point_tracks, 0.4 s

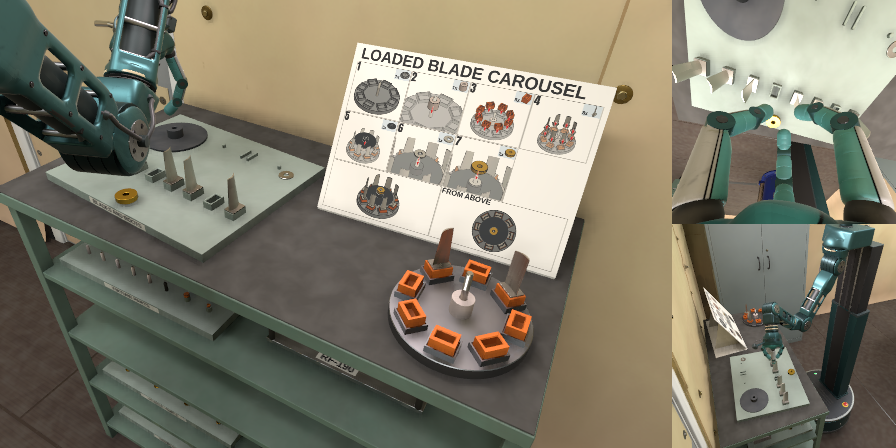R -319 -204 866, -4 81 59, 72 43 -54, 30, tips 0 -24 153, 20 12 152, -20 11 152. Base. Camera 523, 4 -80 -59
0: (140.2, 36.4, 0.796)
1: (146.2, 102.6, 0.880)
2: (161.0, 111.1, 0.853)
3: (0.000, -0.024, 0.153)
4: (0.020, 0.012, 0.152)
5: (-0.020, 0.011, 0.152)
base: (0.000, 0.000, 0.000)

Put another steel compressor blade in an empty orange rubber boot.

0: (96.8, 33.5, 0.839)
1: (103.2, 97.6, 0.919)
2: (122.6, 103.6, 0.901)
4: (0.020, 0.011, 0.152)
5: (-0.020, 0.012, 0.152)
